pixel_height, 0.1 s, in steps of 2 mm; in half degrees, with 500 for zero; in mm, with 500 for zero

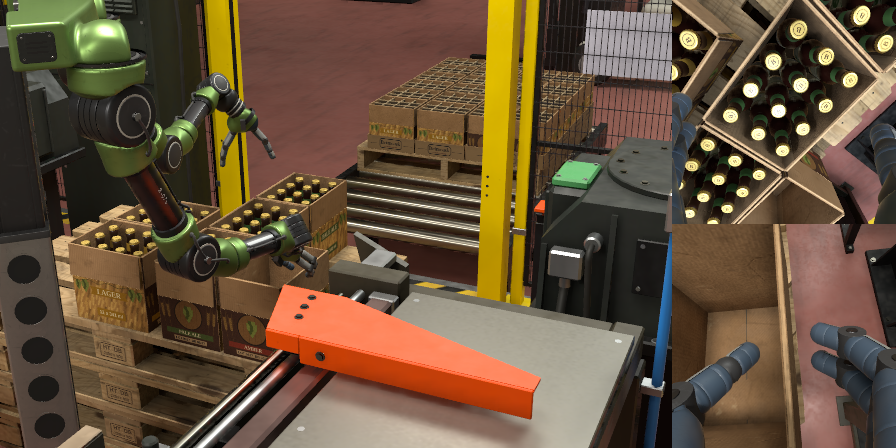R -120 1032 2198, 29 76 59, 89 1 -45, 38, tips 0 -27 146, 12 28 147, -12 28 147. L -285 869 2630, 5 100 7, 99 -6 14, 126, tips 0 75 145, 12 -74 147, -12 -74 147. Camera 1862, -1 38 92, 100 2 0

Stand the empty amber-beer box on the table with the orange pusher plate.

R301279396500500500491t500506500i500495500m500495500 L246157497500500500500
